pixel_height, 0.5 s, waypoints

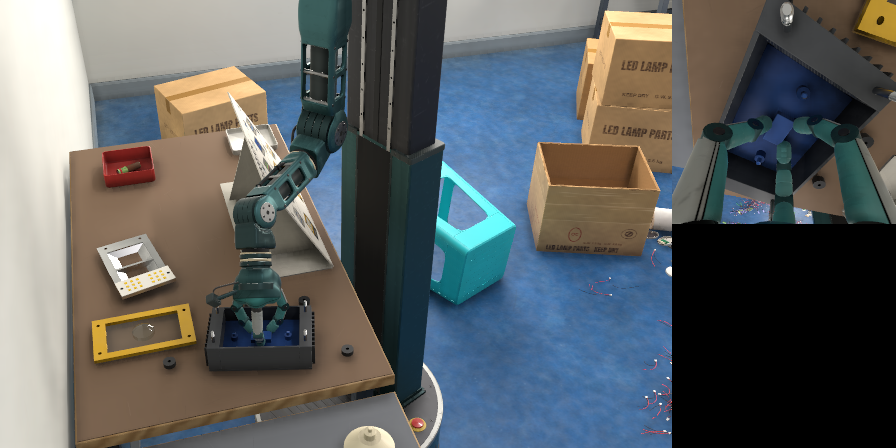R -147 1071 1126, 1 100 -2, -3 2 100, 29, tips 0 -25 152, 19 11 151, -19 11 152. Base. Camera 1117, 0 58 81, 100 0 0

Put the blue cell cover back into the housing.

R260330046500500501512t500494500i504502500m495503500 B500500500
